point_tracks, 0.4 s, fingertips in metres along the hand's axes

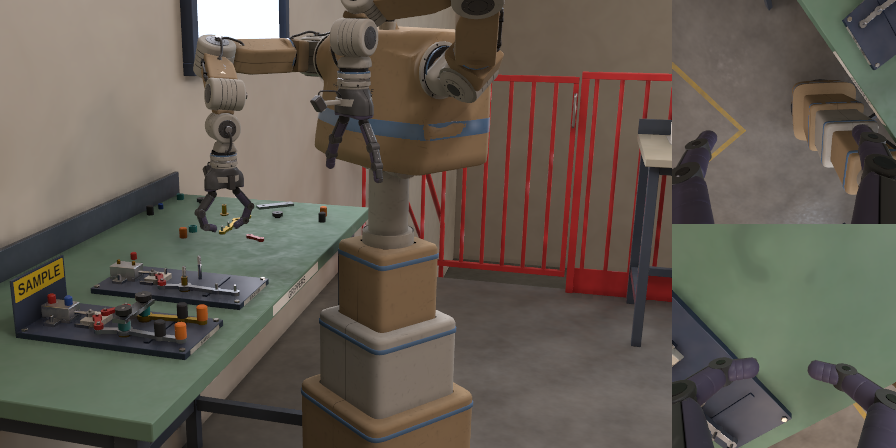R -250 15 1886, -1 96 27, 83 -14 54, 41, tips 0 -30 130, 0 28 131. L 32 -103 1537, 0 96 27, -57 -22 79, 126, tips 0 75 146, 0 -74 147. Base. Camera 1472, 0 -96 -27
0: (223.2, 177.6, 1.854)
1: (212.2, 231.5, 1.869)
2: (236.6, 227.6, 1.903)
3 thumb: (0.000, -0.030, 0.130)
4 index: (0.000, 0.028, 0.131)
10: (352.8, 101.8, 1.504)
11: (330.0, 160.6, 1.594)
12: (376.8, 174.0, 1.479)
13 thumb: (0.000, 0.075, 0.146)
14 index: (0.000, -0.074, 0.147)
base: (0.000, 0.000, 0.000)

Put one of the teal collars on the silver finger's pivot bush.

0: (222.6, 178.3, 1.852)
1: (211.7, 232.2, 1.867)
2: (236.3, 228.3, 1.900)
4 index: (0.000, 0.029, 0.130)
10: (352.2, 102.8, 1.501)
11: (329.5, 161.6, 1.592)
12: (376.3, 175.3, 1.476)
base: (-0.011, -0.010, 0.015)
